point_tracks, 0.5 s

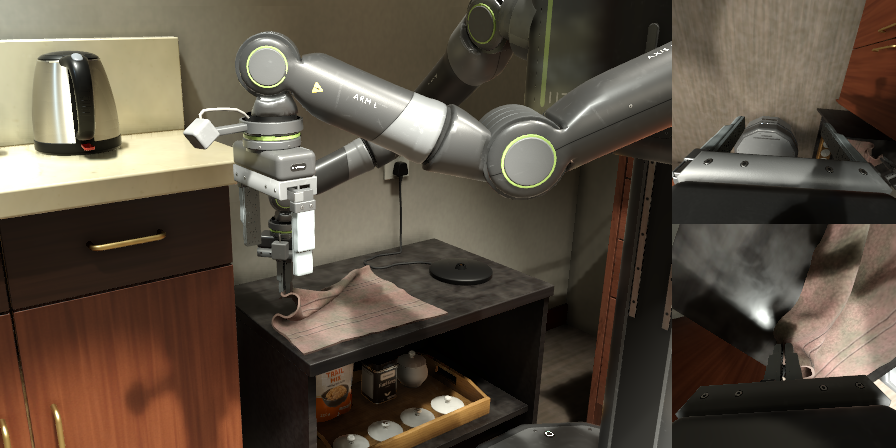R -109 137 1452, -1 96 28, 97 7 -22, 4. L -70 29 774, 1 95 30, -56 -24 79, 110. Camera 1083, 0 -95 -30
0: (283.9, 233.5, 1.418)
1: (279.6, 285.7, 1.454)
2: (290.0, 286.6, 1.449)
10: (271.2, 145.3, 0.738)
11: (249.5, 233.4, 0.825)
12: (304.1, 264.0, 0.722)

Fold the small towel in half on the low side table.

0: (271.5, 234.7, 1.470)
1: (261.0, 283.8, 1.506)
2: (269.8, 286.8, 1.496)
10: (271.8, 145.2, 0.738)
11: (249.8, 233.2, 0.825)
12: (304.4, 264.0, 0.722)
